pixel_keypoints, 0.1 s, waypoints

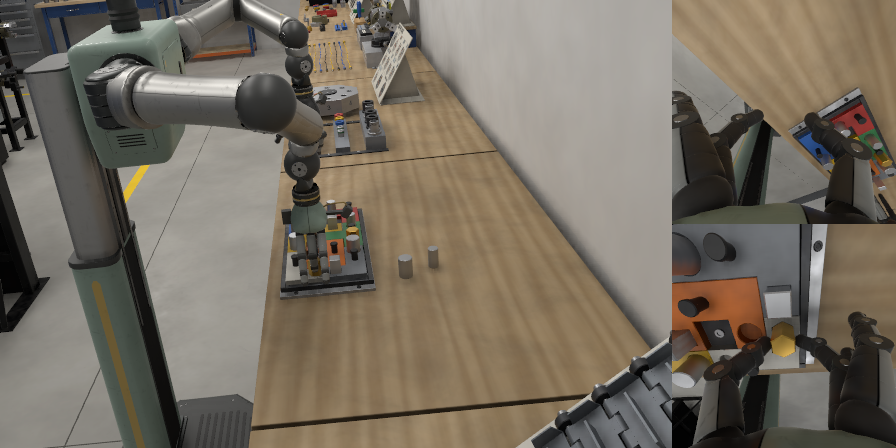R -48 83 1509, 10 90 42, 5 42 -91, 25, tips 0 -23 144, 23 78 145, 0 20 146, -23 78 145. L -77 -219 1916, 9 90 42, 75 22 -62, 48, tips 0 34 145, 23 -101 131, 0 -32 146, -23 -102 129. Base. Camera 772, -9 -90 -42

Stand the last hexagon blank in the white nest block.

R472481500477545505478564495t500491500i500511494m500510500r500511494 L468322500482387499463381501t500500500i500497497m500500500r500500500 B499500500
